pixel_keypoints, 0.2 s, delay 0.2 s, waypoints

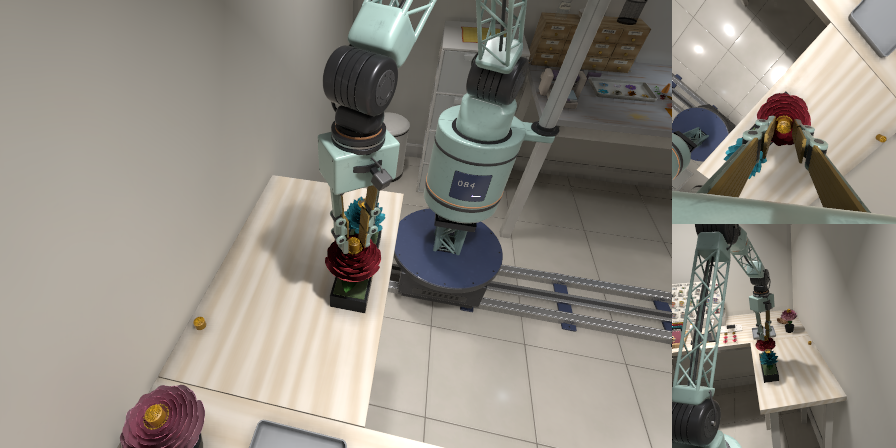R 38 28 814, 1 71 70, -92 27 -27, 36. Base. Camera 788, 0 -71 -70

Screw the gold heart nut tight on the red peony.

R519452498523505510511530486 B500500500
